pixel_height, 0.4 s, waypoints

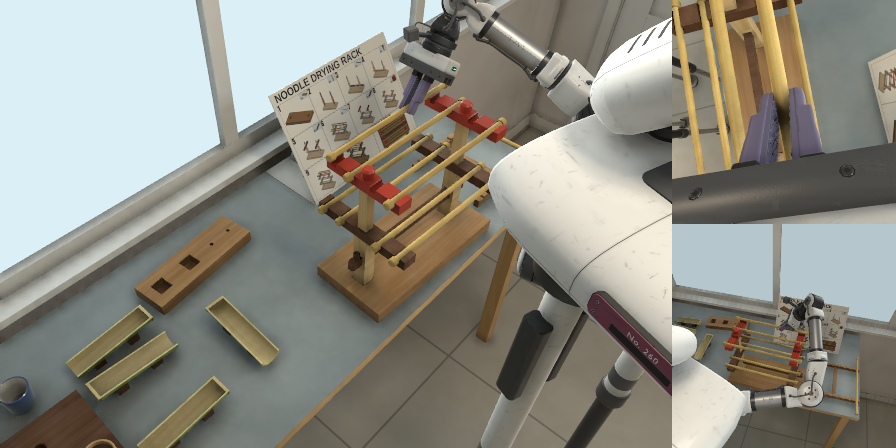R 151 748 1057, -41 82 -41, -71 0 71, 11. Base. Camera 1100, 0 72 69, 100 0 0

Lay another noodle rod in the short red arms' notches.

R407112338500500500489 B500500500
